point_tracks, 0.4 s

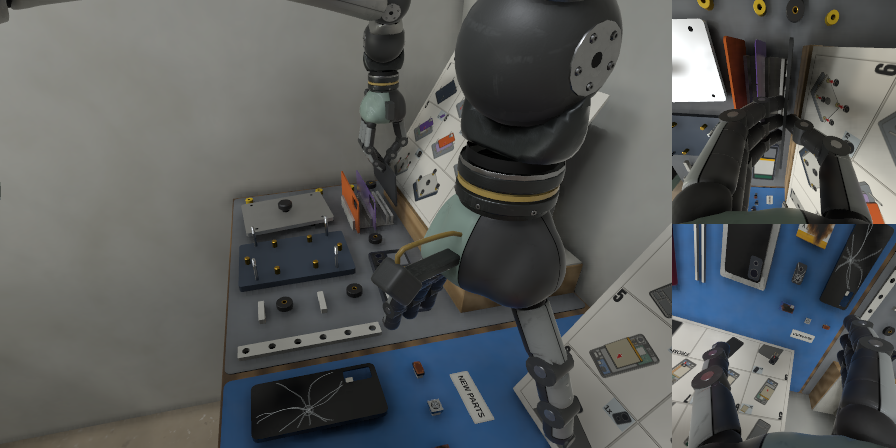R 113 108 331, 5 85 53, -57 -41 71, 126, tips 0 -75 145, 23 74 147, 0 74 147, -23 74 147. L 99 -137 850, 5 85 52, 98 -14 13, 0, tips 0 9 145, 23 -7 147, 0 -7 146, -23 -6 147. Base. Camera 464, -5 -85 -53
0: (495.1, 231.3, 0.268)
1: (556.1, 420.2, 0.279)
2: (409.6, 303.9, 0.383)
3: (0.000, -0.075, 0.145)
4: (0.023, 0.074, 0.147)
5: (0.000, 0.074, 0.147)
6: (-0.023, 0.074, 0.147)
10: (382.2, 101.5, 0.787)
11: (386.3, 157.9, 0.851)
12: (377.2, 159.1, 0.849)
13: (0.000, 0.009, 0.145)
14: (0.023, -0.007, 0.147)
15: (0.000, -0.007, 0.146)
16: (-0.023, -0.006, 0.147)
base: (0.000, 0.000, 0.000)

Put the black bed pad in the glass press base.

0: (494.3, 231.0, 0.268)
1: (555.5, 420.1, 0.279)
2: (409.0, 303.8, 0.383)
10: (370.1, 85.4, 0.745)
11: (369.8, 147.3, 0.806)
12: (361.0, 148.3, 0.798)
13: (0.000, -0.007, 0.137)
14: (0.023, 0.001, 0.144)
15: (0.000, -0.001, 0.144)
16: (-0.023, 0.004, 0.143)
